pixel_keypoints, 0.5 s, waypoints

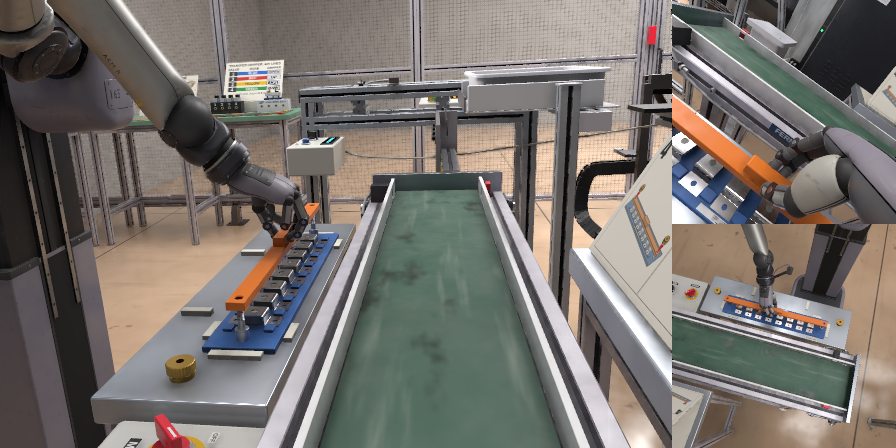R -75 11 819, 10 83 54, 99 -1 -17, 11, tips 13 28 104, 20 51 105, 5 51 105, -8 36 47. Base. Camera 1138, -5 -96 -26

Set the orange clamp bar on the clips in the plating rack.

R433414506439526504453525506t502515495i499491497m500493496r500499501 B500500500
